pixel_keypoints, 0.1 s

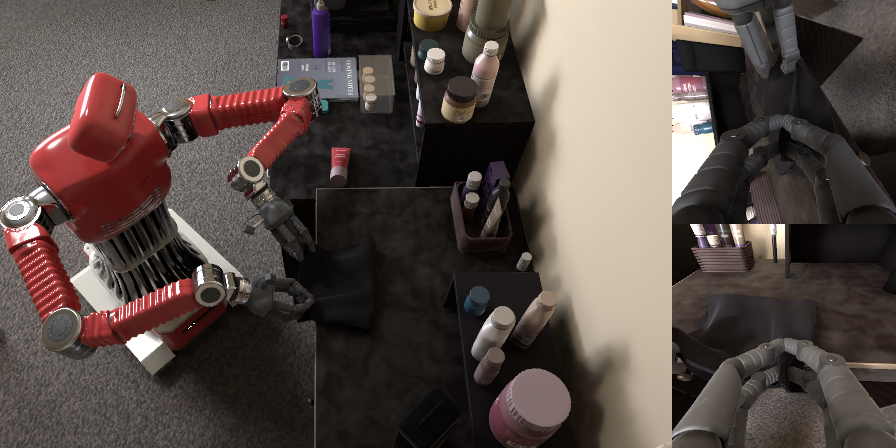R -76 188 1388, 87 22 44, 7 82 -56, 0, tips 18 -4 147, 18 5 148, -18 10 145, -18 -10 146. L -80 68 1432, 59 80 8, -35 17 92, 0, tips 19 3 147, 18 -6 148, -18 -9 148, -18 6 148. Camera 1300, 0 -56 -83

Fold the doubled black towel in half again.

R421601500467609500468620500t500526484i500462473m500468481r500534478 L434479511461539508462537508t500475484i500538473m500540473r500462472
